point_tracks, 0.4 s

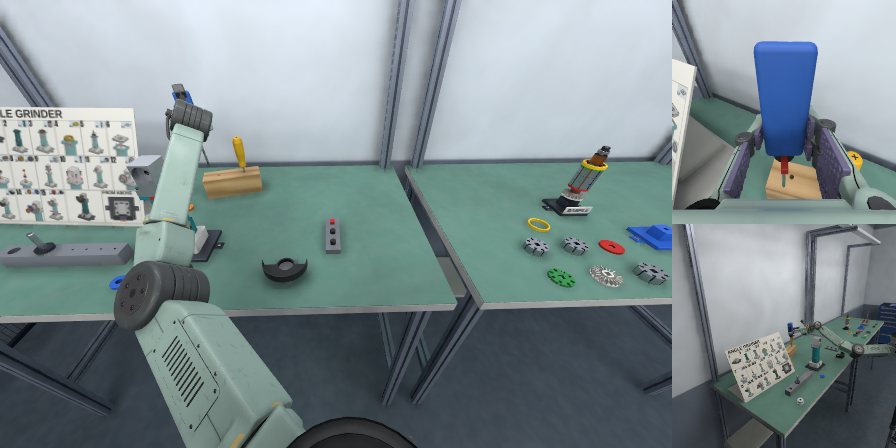R -424 -297 721, -48 -32 82, 86 -35 37, 41. Base. Head 9 39. Camera 481, 0 -78 -63
0: (191.2, 121.6, 0.623)
1: (180.0, 124.3, 0.710)
2: (202.4, 120.3, 0.733)
base: (0.000, 0.000, 0.000)
head: (0.149, 0.679)

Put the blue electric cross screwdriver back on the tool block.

0: (209.4, 135.0, 0.686)
1: (195.1, 133.4, 0.767)
2: (212.5, 130.3, 0.789)
